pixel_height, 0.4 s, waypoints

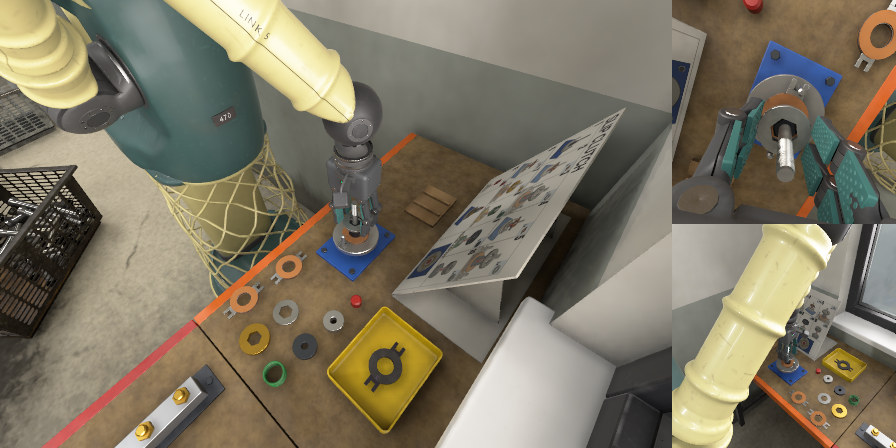R 5 484 394, 0 100 0, -82 0 57, 50. Base. Camera 588, -6 79 61, 100 7 0

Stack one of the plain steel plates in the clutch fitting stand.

R355217100500500500494 B500500500
